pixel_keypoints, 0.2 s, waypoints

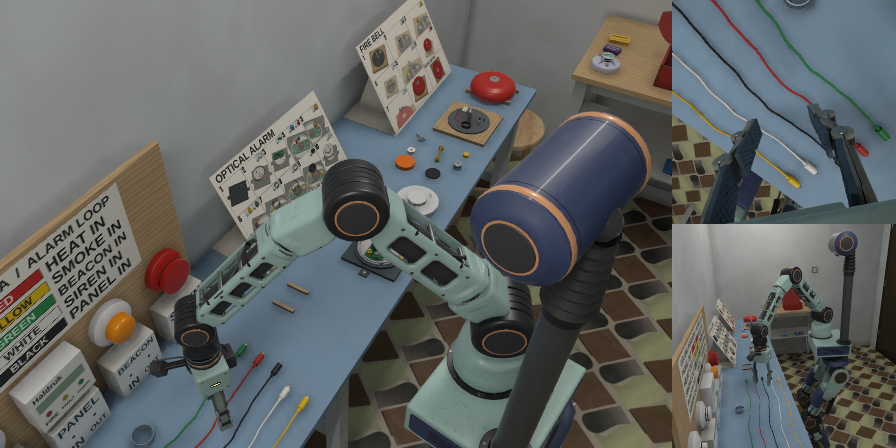R -230 355 1258, 1 70 71, -47 -63 62, 63. Base. Camera 2046, -1 -70 -71

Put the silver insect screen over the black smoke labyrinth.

R341731505362811500344749509 B500500500
